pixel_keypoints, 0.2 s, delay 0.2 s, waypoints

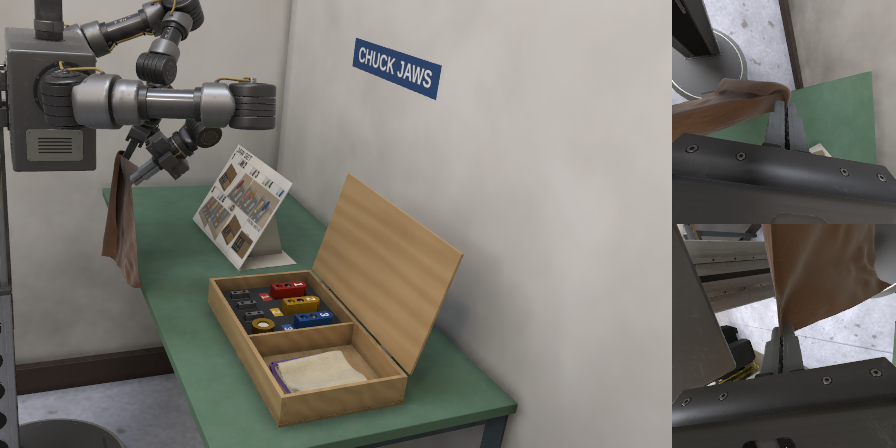R -492 -112 1695, -81 59 6, 52 66 55, 2. L -586 -200 1941, -54 66 53, 5 -60 80, 2. Base. Camera 880, 12 -93 -35

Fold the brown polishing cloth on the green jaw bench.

R340409508299448509303453506 L310363509293409505292412508 B499500500
